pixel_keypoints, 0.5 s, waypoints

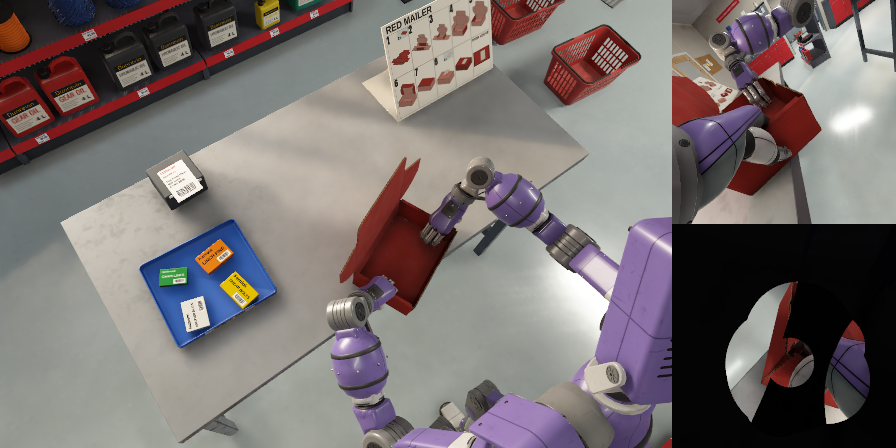R 290 30 1346, -4 42 91, -70 64 -32, 48, tips 15 17 124, 21 78 125, 4 81 125, -12 80 122. L 115 201 1251, 4 34 94, -71 67 -21, 3, tips 18 -54 122, 20 -73 125, 4 -70 125, -13 -67 120. Base. Camera 1235, 6 -43 -90

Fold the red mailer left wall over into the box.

R613487499609505498597523501t500507500i500493500m500491500r500492500 L545601503541618504545611502t499476486i501512498m501510496r500502499 B500500500
